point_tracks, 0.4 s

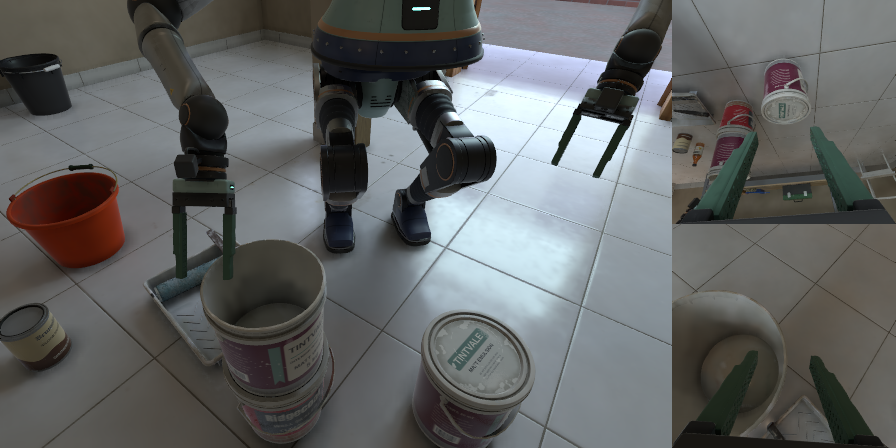R -200 71 567, -2 100 6, -100 -2 3, 60. L 455 -112 703, -41 91 10, 76 40 -51, 60. Camera 819, 0 -78 -62
0: (203.6, 190.7, 0.560)
1: (229.8, 270.4, 0.566)
2: (177.8, 269.0, 0.569)
10: (607.0, 104.2, 0.691)
11: (600.1, 170.8, 0.683)
12: (553.6, 157.1, 0.724)

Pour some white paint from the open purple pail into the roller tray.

0: (209.4, 219.2, 0.580)
1: (234.5, 296.0, 0.586)
2: (184.3, 294.5, 0.588)
